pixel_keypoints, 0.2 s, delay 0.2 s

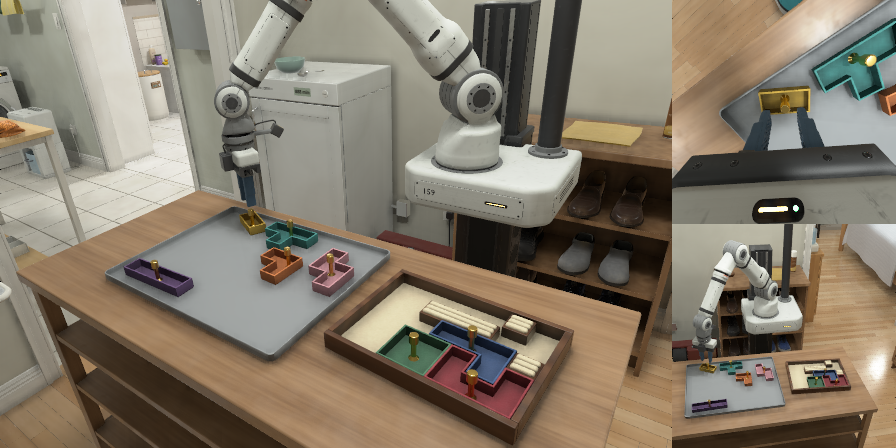R -200 -60 1118, 7 89 45, 45 38 -81, 32. Base. Camera 1378, -6 -89 -45

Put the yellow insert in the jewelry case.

R405389504410459503417470503
